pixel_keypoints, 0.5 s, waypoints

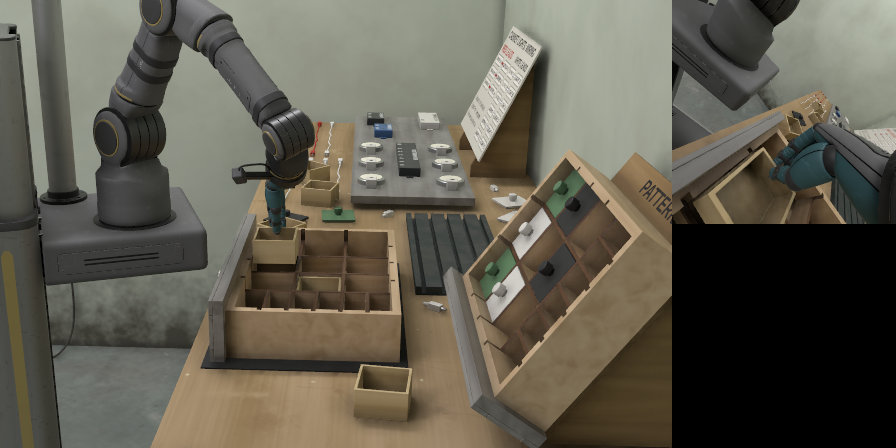R -98 4 1495, 0 93 36, -15 -36 92, 0, tips 14 34 104, 18 45 105, 3 42 105. Base. Camera 593, 1 -95 -32

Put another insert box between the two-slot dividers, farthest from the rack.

R438411503t502538475i498477487m502482487
